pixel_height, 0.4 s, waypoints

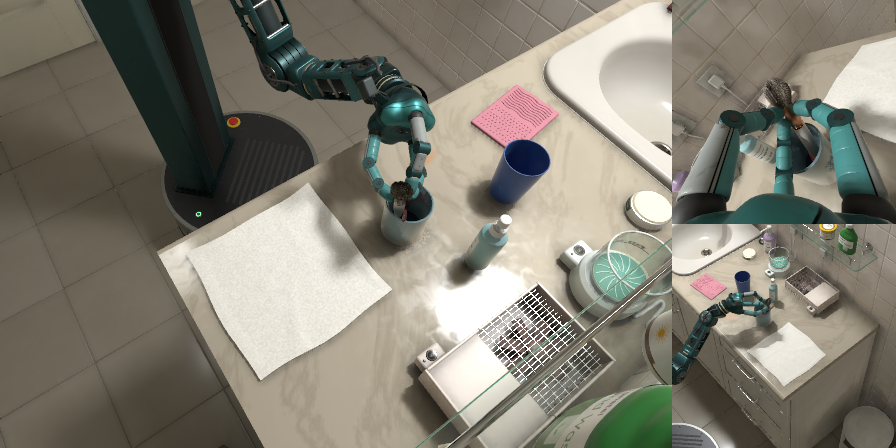R 113 538 347, 3 17 -98, -36 92 15, 11, tips 0 -9 149, 19 11 154, -9 5 150. Camera 670, 2 88 47, 100 -2 0

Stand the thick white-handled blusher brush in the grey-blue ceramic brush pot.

R404191122500500500489t500502499i484490492m506497496
